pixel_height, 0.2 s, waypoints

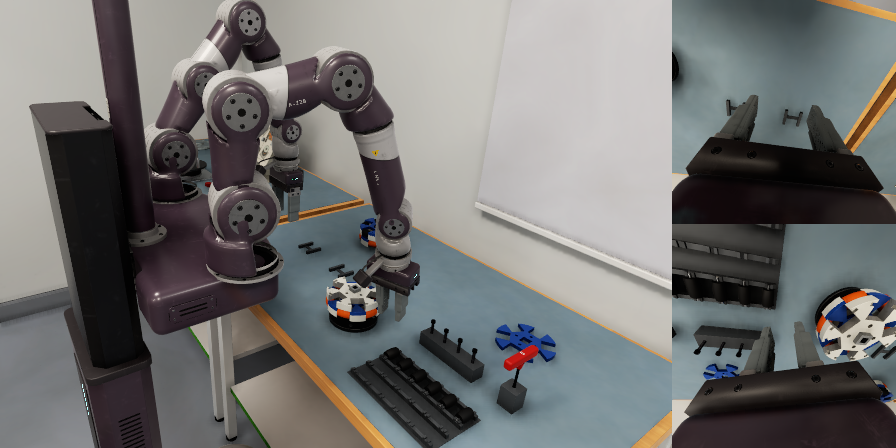R 139 565 840, 8 99 14, -81 -2 58, 30. L -115 506 1201, 0 100 0, -57 0 82, 70. Base. Camera 669, 2 41 91, 100 -4 0

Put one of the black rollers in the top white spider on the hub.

R409326099494511503500 L285211163500500500500 B500500500
